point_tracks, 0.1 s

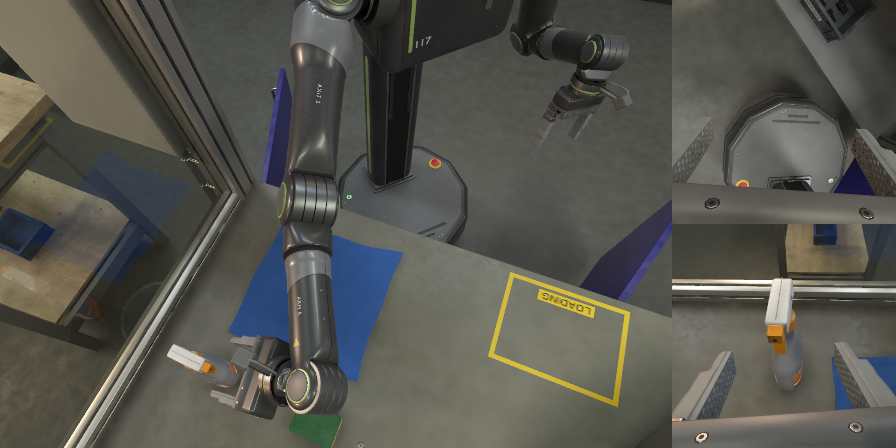R -179 243 703, -74 10 67, 26 -87 42, 78. L 533 -209 1006, -9 68 73, -91 25 -34, 110. Camera 1666, -9 -46 -88
0: (274.0, 377.3, 0.622)
1: (217.5, 397.2, 0.682)
2: (239.1, 338.3, 0.723)
10: (581.3, 91.1, 0.919)
11: (535.7, 141.3, 0.984)
12: (574.8, 131.7, 1.028)

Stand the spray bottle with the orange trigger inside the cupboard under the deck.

0: (271.3, 378.5, 0.624)
1: (215.8, 396.0, 0.685)
2: (236.7, 340.3, 0.724)
10: (581.2, 91.1, 0.919)
11: (535.5, 141.3, 0.984)
12: (574.6, 131.8, 1.028)
